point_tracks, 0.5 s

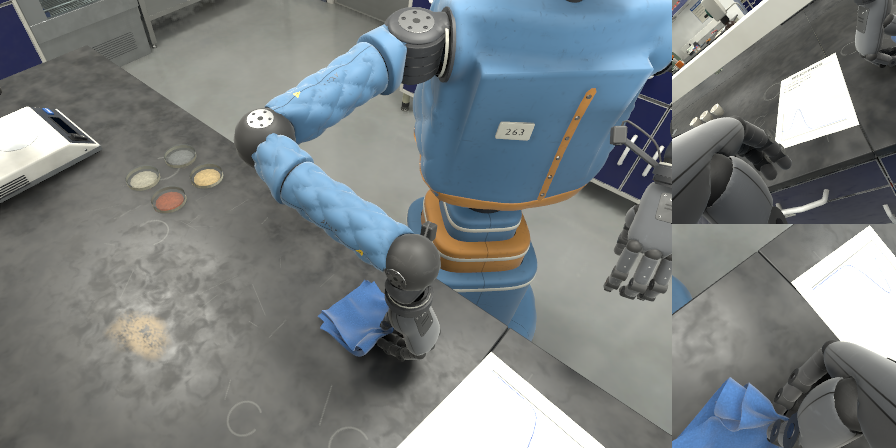R 92 173 785, -43 30 85, 67 74 8, 1, tips 17 37 124, 24 55 125, 6 54 125, -13 48 121. L 428 63 716, 1 66 75, 41 -69 60, 60, tips 17 -9 124, 27 -85 125, 6 -85 124, -16 -85 121. Camera 738, -1 -66 -75
0: (435.7, 318.6, 0.683)
1: (386.9, 323.4, 0.784)
2: (395.3, 332.5, 0.786)
3: (0.017, 0.037, 0.124)
4: (0.024, 0.055, 0.125)
5: (0.006, 0.054, 0.125)
6: (-0.013, 0.048, 0.121)
10: (660.0, 211.2, 0.625)
11: (620.9, 246.0, 0.740)
12: (618.0, 285.6, 0.692)
13: (0.017, -0.009, 0.124)
14: (0.027, -0.085, 0.125)
15: (0.006, -0.085, 0.124)
16: (-0.016, -0.085, 0.121)

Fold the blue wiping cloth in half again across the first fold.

0: (445.9, 328.2, 0.684)
1: (394.8, 331.0, 0.785)
2: (402.6, 339.7, 0.787)
3: (0.017, 0.039, 0.123)
4: (0.024, 0.053, 0.125)
5: (0.006, 0.053, 0.125)
10: (660.1, 211.2, 0.625)
11: (620.9, 246.0, 0.740)
12: (618.1, 285.5, 0.692)
